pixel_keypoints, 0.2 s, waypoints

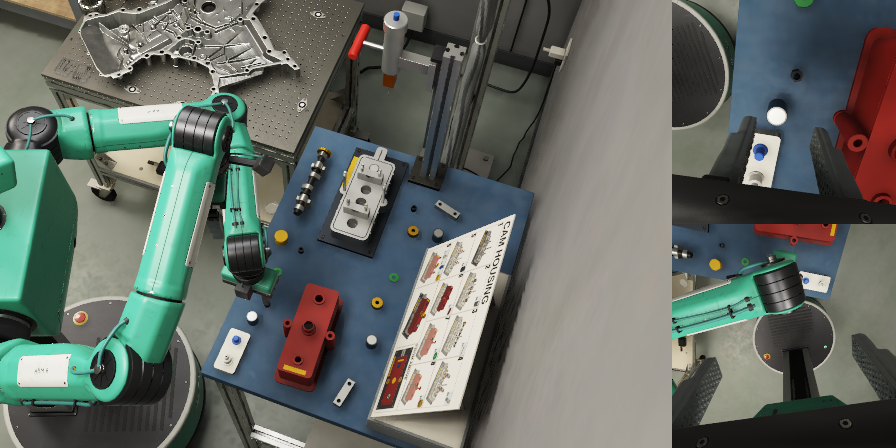R -202 -37 1326, -1 48 88, 2 88 -48, 110. L -180 156 1686, -1 47 88, 94 30 -16, 46. Base. Camera 1672, 1 -48 -88

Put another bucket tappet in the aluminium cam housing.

R374411500385420500381516500 L409585509428625508400610508 B500500500
